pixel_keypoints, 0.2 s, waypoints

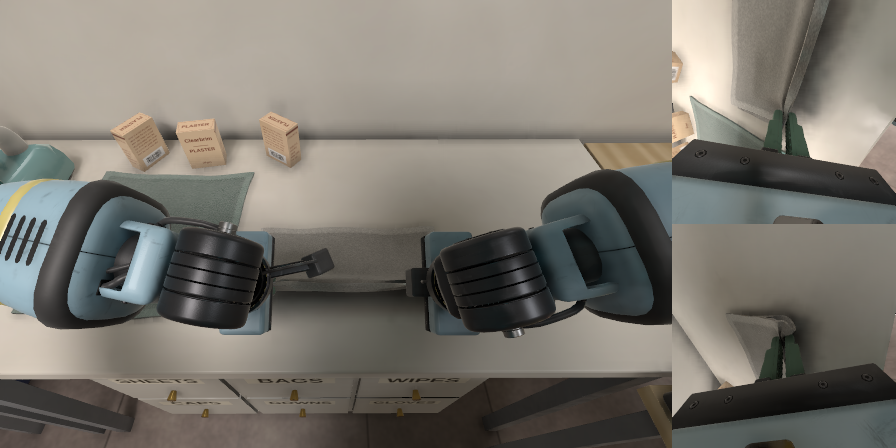R 129 87 470, 0 20 98, 0 98 -20, 6. L -99 87 470, 0 21 98, 0 98 -21, 7. Base. Head 0 52. Camera 1281, 0 -62 -78

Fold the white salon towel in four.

R618609491588591494588613497 L407608491430618495431585495 B500500500 E500500
